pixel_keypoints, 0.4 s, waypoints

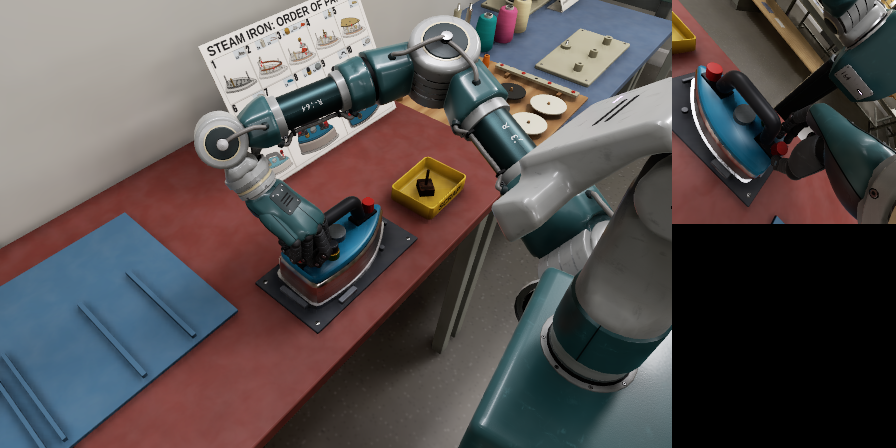R -53 44 791, 0 69 72, 91 31 -29, 25, tips 15 27 125, 24 67 125, 6 67 125, -10 40 66, -21 39 59. Base. Camera 707, 0 -69 -72

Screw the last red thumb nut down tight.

R461457500455533499477546501t500504500i500497500m500496500r500500499l500500501 B500500500
